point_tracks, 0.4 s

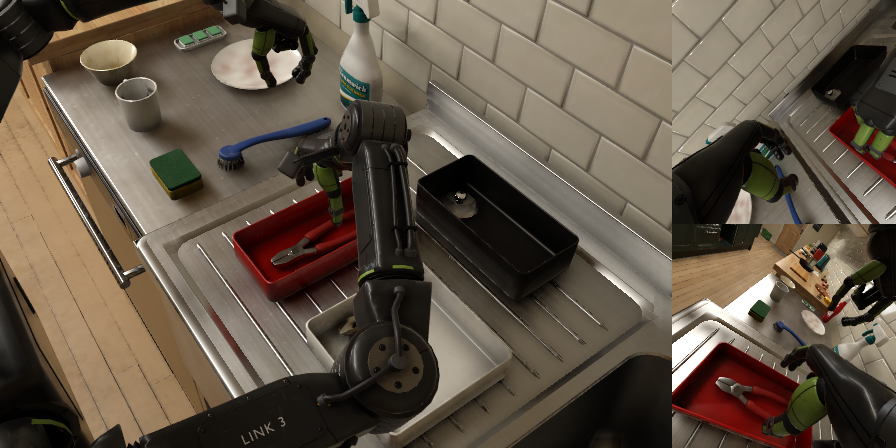R -24 -42 979, -2 67 74, -49 -65 58, 80, tips 15 -2 124, 24 92 126, 6 96 125, -10 40 66, -21 39 60. L -78 -227 1019, 0 69 72, -92 28 -26, 28, tips 16 -25 124, 24 -68 125, 6 -68 125, -10 -40 66, -21 -39 60. Camera 1688, -2 -69 -73
0: (318.8, 131.6, 0.890)
1: (335.9, 216.6, 0.950)
2: (303.1, 173.7, 1.008)
3: (0.015, -0.002, 0.124)
4: (0.024, 0.092, 0.126)
5: (0.006, 0.096, 0.125)
6: (-0.010, 0.040, 0.066)
7: (-0.021, 0.039, 0.060)
10: (278.9, 1.6, 0.932)
11: (269.1, 78.2, 1.012)
12: (298.7, 71.2, 1.025)
13: (0.016, -0.025, 0.124)
14: (0.024, -0.068, 0.125)
15: (0.006, -0.068, 0.125)
16: (-0.010, -0.040, 0.066)
17: (-0.021, -0.039, 0.060)

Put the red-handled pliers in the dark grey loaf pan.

0: (318.0, 152.2, 0.912)
1: (331.0, 229.0, 0.978)
2: (306.0, 195.5, 1.024)
3: (0.015, 0.011, 0.124)
4: (0.024, 0.082, 0.126)
5: (0.006, 0.084, 0.125)
6: (-0.010, 0.040, 0.067)
7: (-0.022, 0.039, 0.060)
10: (279.0, 1.6, 0.932)
11: (269.1, 78.2, 1.012)
12: (298.7, 71.2, 1.025)
13: (0.015, -0.025, 0.124)
15: (0.006, -0.068, 0.126)
